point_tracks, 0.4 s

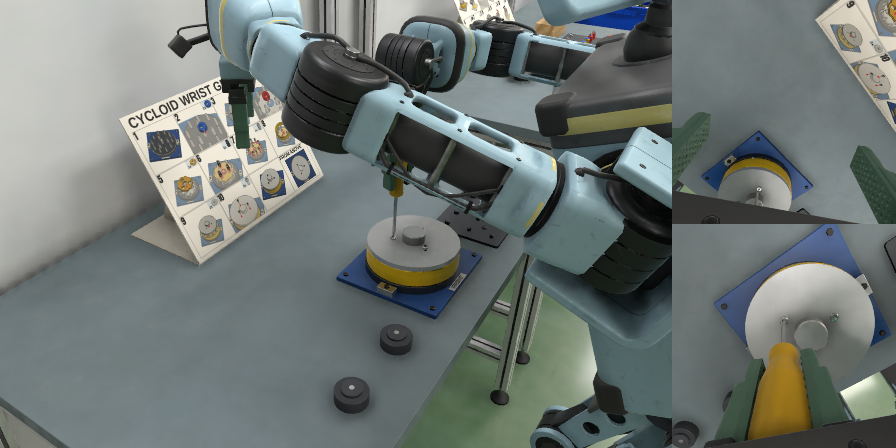R 105 -76 1029, 0 84 55, 80 -33 50, 27. L -144 -158 957, 1 84 55, -7 -54 84, 110. Base. Camera 688, 0 -84 -54
0: (400.3, 112.6, 0.964)
1: (385.8, 182.5, 1.018)
2: (406.5, 174.6, 1.041)
10: (237.0, 47.9, 0.891)
11: (246.5, 107.6, 1.011)
12: (241.6, 140.8, 0.903)
base: (0.000, 0.000, 0.000)

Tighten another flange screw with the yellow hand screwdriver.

0: (400.4, 111.8, 0.965)
1: (395.8, 180.6, 1.022)
2: (396.8, 175.0, 1.039)
10: (237.1, 48.2, 0.892)
11: (246.5, 107.8, 1.011)
12: (241.6, 141.1, 0.903)
